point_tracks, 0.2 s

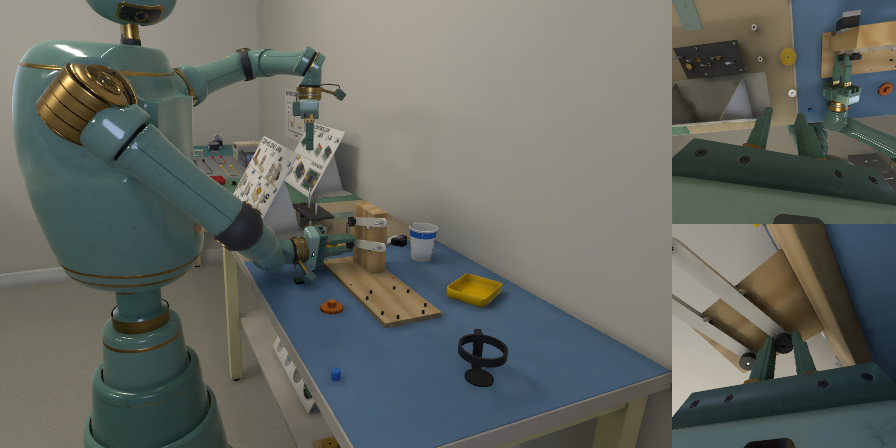R 32 51 1234, 92 -11 38, -15 80 58, 23. L -72 -217 1301, -2 95 30, 5 30 -95, 32. Base. Camera 486, 2 -95 -30
0: (303.8, 248.6, 1.188)
1: (348.9, 236.2, 1.221)
2: (346.1, 249.2, 1.246)
10: (308.6, 98.2, 1.265)
11: (308.6, 144.9, 1.276)
12: (308.6, 142.2, 1.326)
base: (0.000, 0.000, 0.000)

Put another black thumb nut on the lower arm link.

0: (304.9, 248.5, 1.189)
1: (350.1, 237.6, 1.222)
2: (347.1, 247.9, 1.247)
10: (309.6, 98.5, 1.263)
11: (309.3, 145.2, 1.274)
12: (309.9, 142.5, 1.324)
